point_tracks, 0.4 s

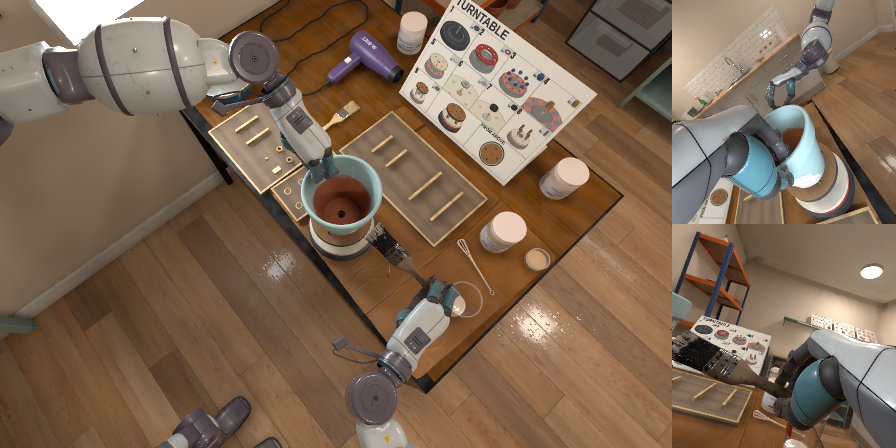R 197 141 782, 35 -36 86, 64 -58 -51, 14, tips 21 42 152, 33 76 154, 8 77 153. L -43 -115 789, 15 37 92, -70 -62 36, 1, tips 22 -47 153, 33 -68 154, 10 -68 153. Base. Camera 1695, -1 -34 -94
0: (419.7, 323.9, 0.678)
1: (422.5, 293.8, 0.790)
2: (434.9, 286.0, 0.773)
3: (0.021, 0.042, 0.152)
4: (0.033, 0.076, 0.154)
5: (0.008, 0.077, 0.153)
10: (302.0, 135.6, 0.679)
11: (311.5, 166.2, 0.792)
12: (318.2, 171.7, 0.785)
13: (0.022, -0.047, 0.153)
14: (0.033, -0.068, 0.154)
15: (0.010, -0.068, 0.153)
base: (0.000, 0.000, 0.000)

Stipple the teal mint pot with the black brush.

0: (421.3, 322.5, 0.656)
1: (427.7, 291.9, 0.765)
2: (435.0, 286.9, 0.755)
3: (0.025, 0.061, 0.145)
4: (0.032, 0.066, 0.150)
5: (0.009, 0.068, 0.150)
10: (302.0, 135.6, 0.679)
11: (311.6, 166.3, 0.792)
12: (318.0, 171.6, 0.785)
13: (0.026, -0.076, 0.140)
14: (0.030, -0.053, 0.147)
15: (0.008, -0.056, 0.147)
